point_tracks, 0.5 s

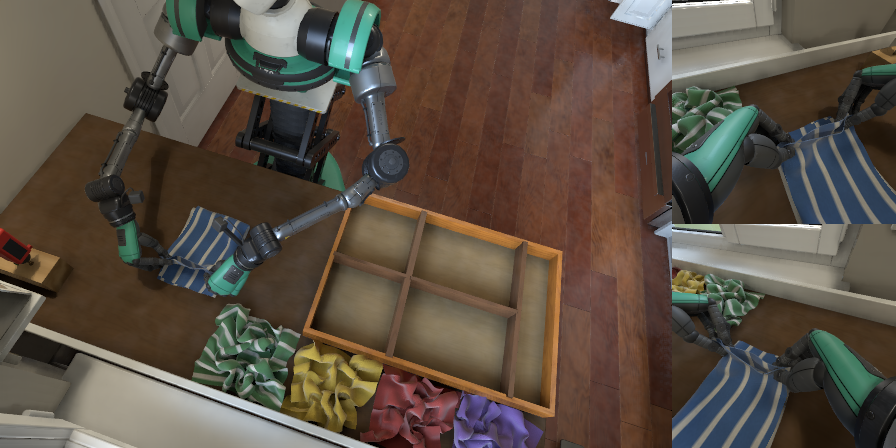R -431 92 1031, 53 40 75, -19 91 -36, 0, tips 17 40 125, 26 50 126, 4 47 125, -13 47 122, -27 49 109. L -314 130 1024, -54 7 84, 42 -84 34, 0, tips 17 -38 125, 24 -51 126, 4 -46 125, -12 -47 121, -28 -49 110. Base. Camera 1764, 7 -47 -88
0: (120.5, 241.8, 0.942)
1: (165.7, 255.6, 1.035)
2: (163.0, 263.1, 1.028)
3: (0.017, 0.040, 0.125)
4: (0.026, 0.050, 0.126)
5: (0.004, 0.047, 0.125)
6: (-0.013, 0.047, 0.122)
7: (-0.027, 0.049, 0.109)
10: (224.7, 276.7, 0.923)
11: (212.0, 271.1, 1.027)
12: (207.8, 278.1, 1.021)
13: (0.017, -0.038, 0.125)
14: (0.024, -0.051, 0.126)
15: (0.004, -0.046, 0.125)
16: (-0.012, -0.047, 0.121)
17: (-0.028, -0.049, 0.110)
base: (0.000, 0.000, 0.000)

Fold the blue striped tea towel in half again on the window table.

0: (118.3, 250.0, 0.945)
1: (164.5, 260.1, 1.039)
2: (162.1, 267.7, 1.034)
3: (0.016, 0.055, 0.119)
4: (0.020, 0.040, 0.122)
5: (0.004, 0.043, 0.124)
10: (222.9, 284.4, 0.927)
11: (211.5, 275.5, 1.032)
12: (207.5, 282.7, 1.027)
13: (0.016, -0.054, 0.120)
14: (0.020, -0.039, 0.122)
15: (0.004, -0.043, 0.123)
16: (-0.012, -0.048, 0.121)
